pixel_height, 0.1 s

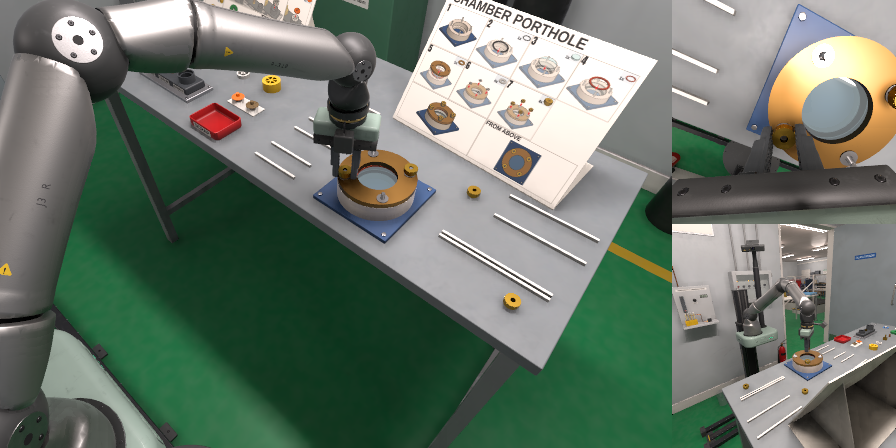R 29 548 604, 0 100 0, 98 0 -18, 24. Base. Camera 621, 2 76 65, 100 -2 0

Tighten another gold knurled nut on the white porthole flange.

R344169072500501500488 B500500500
